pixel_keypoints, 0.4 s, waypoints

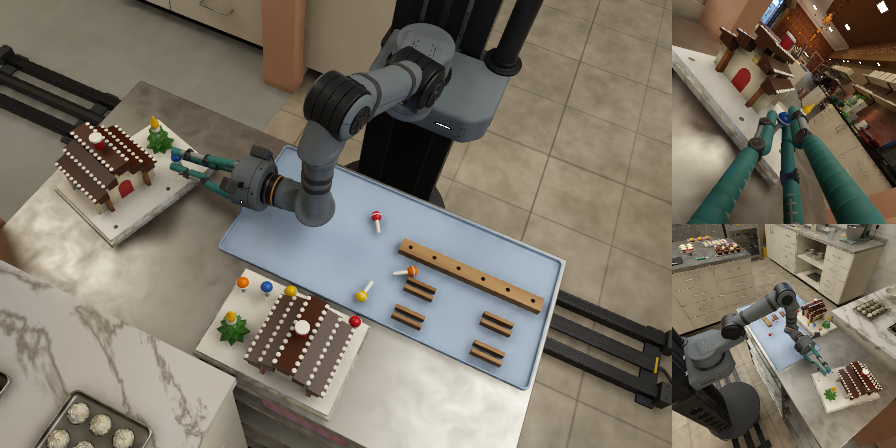R -317 -132 1143, -92 -31 23, 0 -59 -80, 22. Base. Camera 1008, 8 -52 -85

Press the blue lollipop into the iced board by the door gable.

R397429503346414498344396506 B500500500
